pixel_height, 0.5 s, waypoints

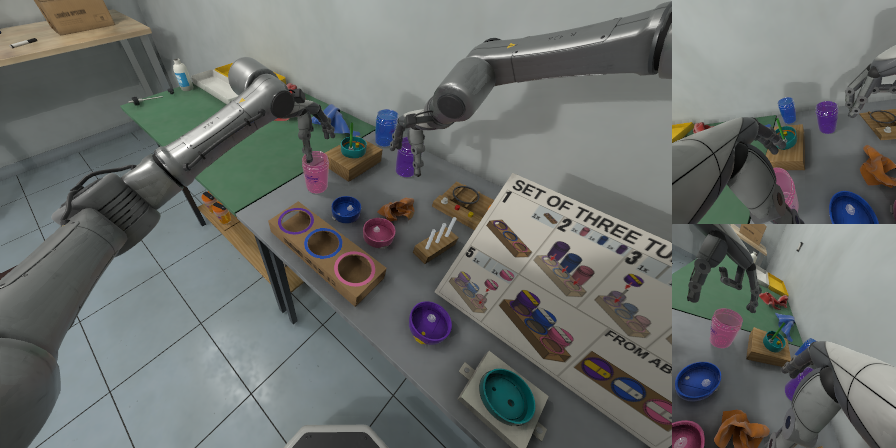R 171 423 591, 0 100 0, -26 0 96, 96, tips 9 -5 134, 25 106 137, 7 107 136, -11 43 71. L -40 425 647, 32 94 -12, -38 1 -93, 97, tips 9 6 134, 26 -108 135, 7 -107 135, -11 -44 72. Base. Camera 607, 0 75 66, 100 0 0

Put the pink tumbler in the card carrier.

R404156183500500500501t500500500i500504498m500500500r500500500 L313137180514506535501t500500500i500500500m500500500r500500500 B500500500
